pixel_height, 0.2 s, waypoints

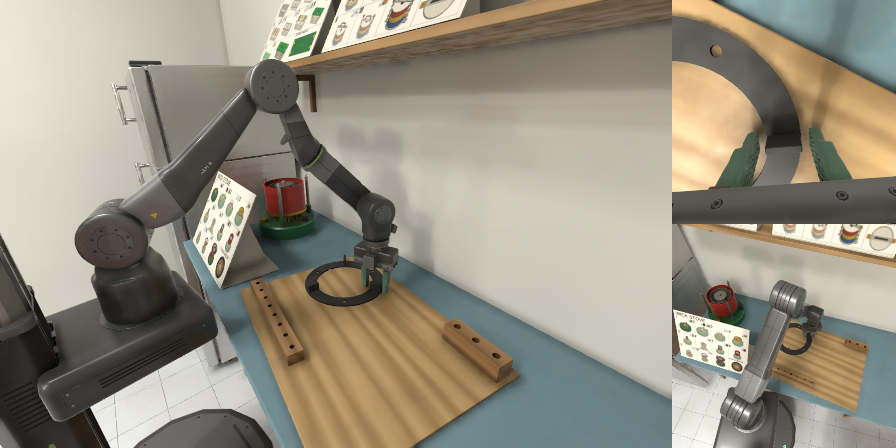R 89 495 725, 0 100 0, 85 0 -53, 49. Base. Camera 520, -2 39 92, 100 4 0

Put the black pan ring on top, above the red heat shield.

R374285025500500500475 B500500500
